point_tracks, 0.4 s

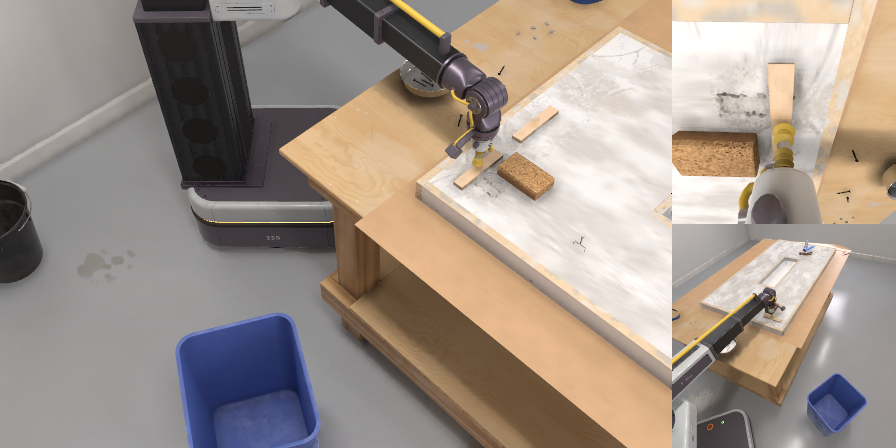R 313 -135 1700, 5 62 79, -84 -41 37, 40. Camera 2151, -5 -62 -79
0: (482.1, 122.7, 1.605)
1: (489.1, 166.9, 1.689)
2: (464.6, 156.7, 1.711)

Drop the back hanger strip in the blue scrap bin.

0: (483.0, 125.3, 1.608)
1: (489.9, 169.3, 1.691)
2: (465.4, 159.1, 1.714)
